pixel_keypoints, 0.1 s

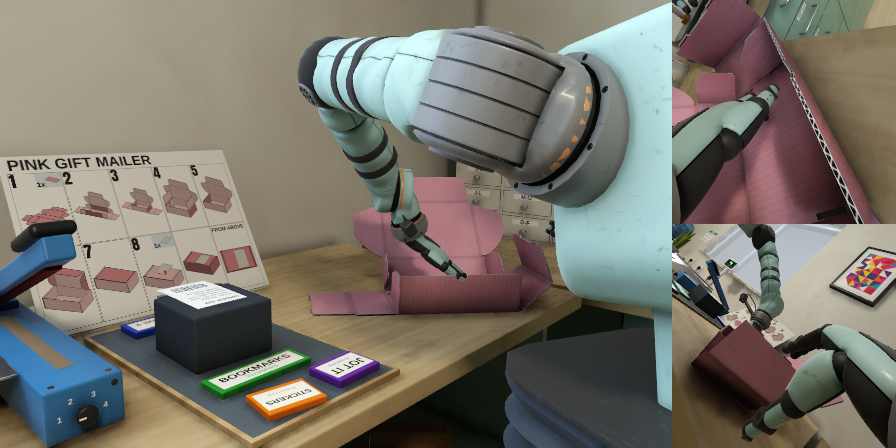R 434 46 1034, -72 68 12, -69 -71 -12, 81, tips 13 -10 103, 18 86 105, 3 89 105. L 163 128 1001, -16 98 12, -93 -11 -36, 18, tips 47 -87 62, 23 -120 81, 4 -115 98. Base. Camera 1118, 1 -98 -17

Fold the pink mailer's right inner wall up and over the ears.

R783469500750564500715507500t501500500i500503498m500500500 L603504500582600500598603498t500500500i500500500m501506504 B500500500
